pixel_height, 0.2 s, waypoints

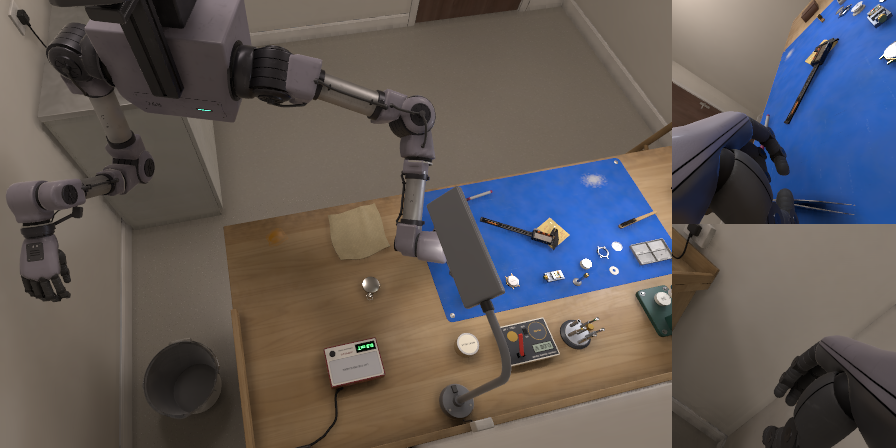R -624 1006 373, -3 97 -26, 22 -24 -94, 30, tips 15 24 124, 22 69 125, 5 69 125, -13 70 122, -33 71 109. L 346 1135 568, -2 97 25, -76 15 -63, 5, tips 15 -32 109, 22 -61 109, 5 -44 74, -11 -40 66, -27 -38 60. Base. Camera 1178, 2 88 48, 100 -2 0

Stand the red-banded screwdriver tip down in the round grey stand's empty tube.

R065285171500500500501t500500500i500499500m500500500r500500500l500500500 L446240043500500500499t500500500i500499500m500500500r500500500l500500499 B513468500
